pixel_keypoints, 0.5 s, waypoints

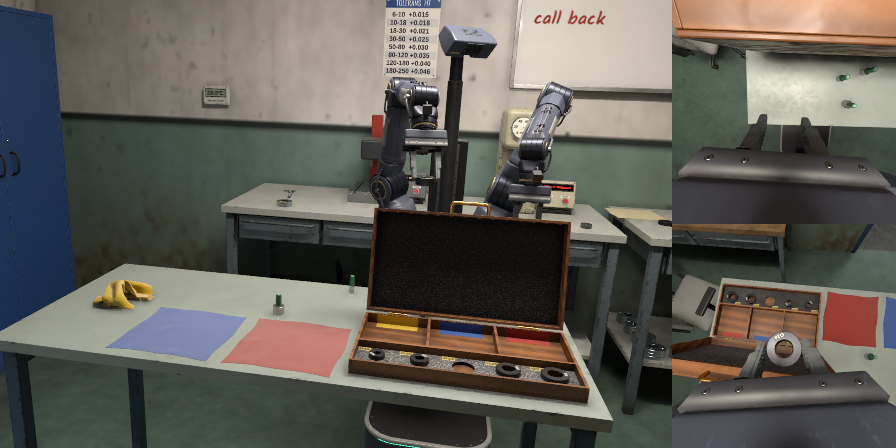R 231 -125 1437, -2 96 -29, -100 -3 -2, 48. L 544 11 1596, -8 100 4, -97 -8 23, 47. Base. Camera 636, 3 -97 -24

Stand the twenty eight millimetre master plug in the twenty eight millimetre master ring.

R587363500599426500577426500 L626489542613547542632551542 B500500500
